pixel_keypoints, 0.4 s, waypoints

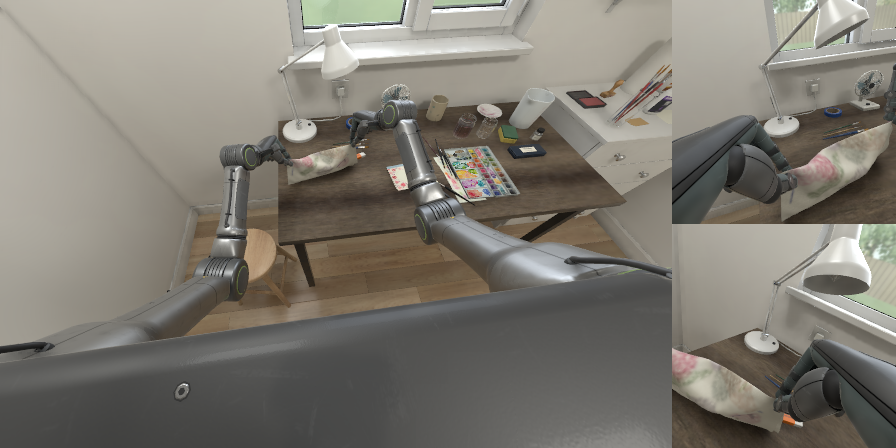R 66 -317 862, -28 43 86, -34 -88 33, 0, tips 17 47 149, 20 61 149, 8 54 75, -12 52 66, -26 50 60. L -179 -239 845, 44 25 86, 19 91 -36, 0, tips 21 -44 149, 20 -60 149, 8 -54 74, -12 -51 66, -27 -50 60. Camera 728, 0 -52 -86

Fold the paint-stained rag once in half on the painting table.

R537379516522411518520404514t506543479i508460477m500500499r500500500l500500500 L435418509458436512458429508t501464483i507536481m500499500r500500499l501501499
